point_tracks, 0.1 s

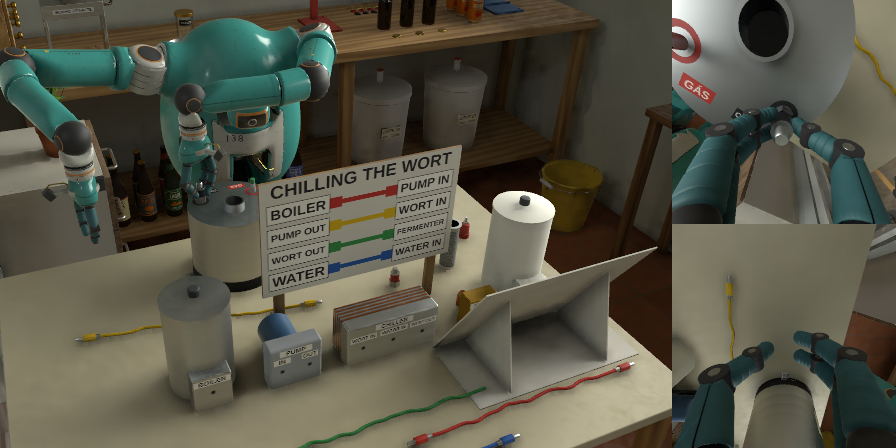R -546 19 1597, -2 84 55, -49 -49 72, 21, tips 0 -20 146, 12 19 147, -12 18 146. L -328 -80 1707, -2 83 55, -51 47 -72, 12, tips 0 15 145, 12 -14 147, -12 -15 147. Base. Camera 1877, 2 -84 -55
0: (82.0, 185.1, 1.531)
1: (93.5, 236.0, 1.582)
2: (89.1, 226.9, 1.612)
3: (0.000, -0.020, 0.146)
4: (0.012, 0.019, 0.147)
5: (-0.012, 0.018, 0.146)
10: (193.8, 144.9, 1.641)
11: (193.7, 192.7, 1.695)
12: (202.5, 186.8, 1.719)
13: (0.000, 0.015, 0.145)
14: (0.012, -0.014, 0.147)
15: (-0.012, -0.015, 0.147)
base: (0.000, 0.000, 0.000)

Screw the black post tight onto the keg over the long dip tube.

0: (81.9, 185.3, 1.531)
1: (93.5, 236.2, 1.582)
2: (89.1, 227.1, 1.612)
3: (0.000, -0.020, 0.145)
10: (193.6, 144.7, 1.642)
11: (194.0, 190.6, 1.703)
12: (201.8, 188.5, 1.712)
13: (0.000, -0.001, 0.138)
14: (0.012, -0.002, 0.142)
15: (-0.012, -0.002, 0.142)
